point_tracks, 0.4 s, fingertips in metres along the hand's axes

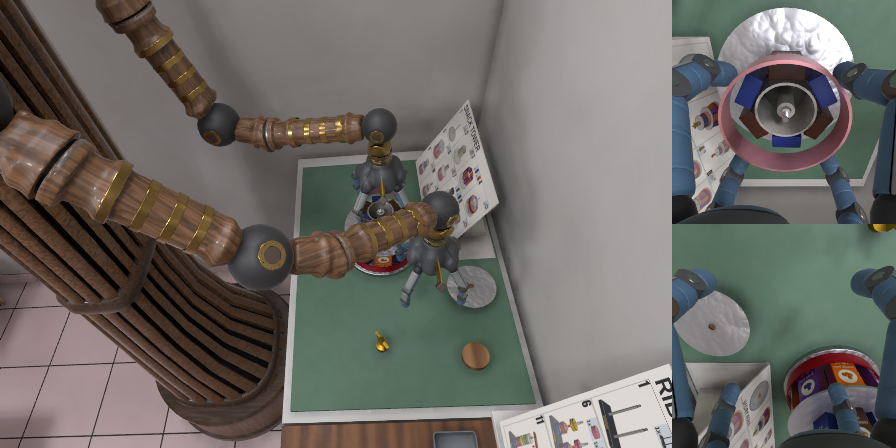R 246 139 1183, 9 60 80, -71 -52 47, 175, tips 0 -98 179, 97 0 179, 0 97 179, -97 0 179. L 127 -55 1265, 9 60 79, -70 60 -38, 130, tips 0 77 179, 75 1 179, 0 -72 179, -73 1 179. Base. Camera 1195, -9 -60 -79
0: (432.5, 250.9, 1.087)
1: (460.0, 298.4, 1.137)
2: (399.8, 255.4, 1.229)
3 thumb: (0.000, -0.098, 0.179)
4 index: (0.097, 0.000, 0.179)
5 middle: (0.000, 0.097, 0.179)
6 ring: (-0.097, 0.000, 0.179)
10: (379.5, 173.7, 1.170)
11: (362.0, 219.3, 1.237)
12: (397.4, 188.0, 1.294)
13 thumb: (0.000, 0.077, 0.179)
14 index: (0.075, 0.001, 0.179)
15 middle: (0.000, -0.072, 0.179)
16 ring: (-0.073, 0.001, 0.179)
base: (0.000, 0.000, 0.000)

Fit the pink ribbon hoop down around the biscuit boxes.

0: (432.5, 251.0, 1.087)
1: (460.0, 298.4, 1.137)
2: (399.8, 255.5, 1.229)
3 thumb: (0.000, -0.097, 0.179)
10: (379.2, 176.4, 1.178)
11: (363.8, 220.0, 1.247)
12: (395.4, 191.8, 1.298)
13 thumb: (0.001, 0.068, 0.179)
14 index: (0.054, 0.000, 0.177)
15 middle: (0.000, -0.055, 0.178)
16 ring: (-0.053, 0.001, 0.177)
